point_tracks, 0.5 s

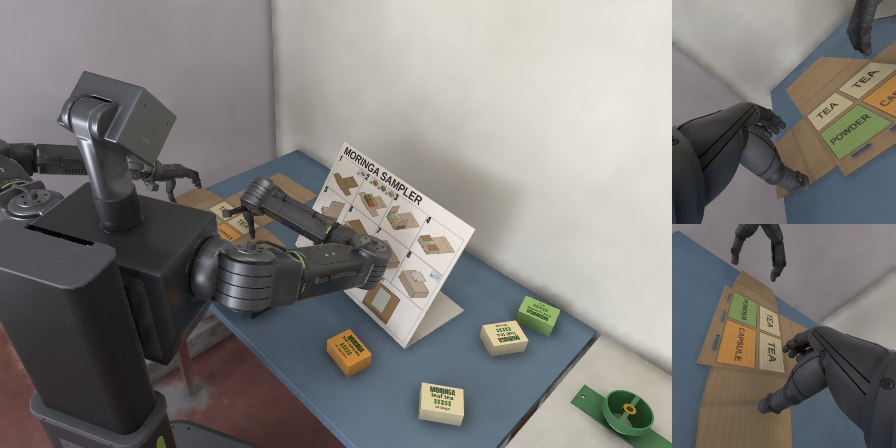R -227 0 1384, -7 72 69, -29 -67 68, 71, tips 13 -2 105, 18 81 105, 3 81 105, -10 81 102, -23 80 90. L -417 -86 1463, 13 67 73, -69 59 -41, 70, tips 13 2 104, 18 -80 105, 3 -81 105, -10 -82 102, -23 -81 90. Base. Camera 1709, 4 -79 -62
0: (246.5, 187.8, 1.301)
1: (251.9, 234.7, 1.353)
2: (245.6, 211.5, 1.415)
3: (0.013, -0.002, 0.105)
4: (0.018, 0.081, 0.105)
5: (0.003, 0.081, 0.105)
6: (-0.010, 0.081, 0.102)
7: (-0.023, 0.080, 0.090)
10: (169.3, 159.5, 1.375)
11: (171.8, 201.4, 1.444)
12: (198.0, 183.1, 1.482)
13: (0.013, 0.002, 0.104)
14: (0.018, -0.080, 0.105)
15: (0.003, -0.081, 0.105)
16: (-0.010, -0.082, 0.102)
17: (-0.023, -0.081, 0.090)
base: (0.000, 0.000, 0.000)

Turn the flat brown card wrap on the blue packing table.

0: (248.1, 198.8, 1.322)
1: (252.4, 244.7, 1.374)
2: (248.5, 221.0, 1.437)
7: (-0.024, 0.082, 0.089)
10: (188.7, 161.2, 1.444)
11: (189.9, 200.9, 1.514)
12: (215.8, 184.0, 1.548)
14: (0.018, -0.081, 0.106)
17: (-0.024, -0.082, 0.089)
